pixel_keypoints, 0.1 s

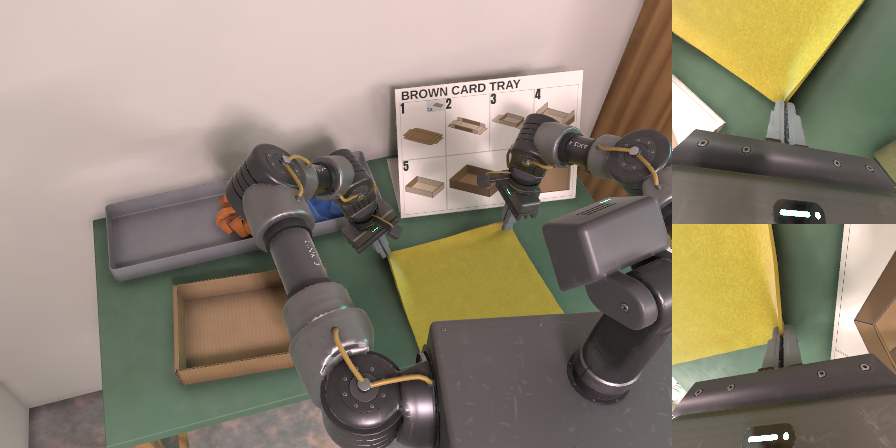R 386 -1 1475, -7 67 74, -26 -73 64, 3. L 104 58 1435, 34 57 75, -77 63 -12, 3. Base. Camera 1203, -2 -61 -79

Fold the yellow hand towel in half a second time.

R680438503667497506665490502 L527488504541537505547530504
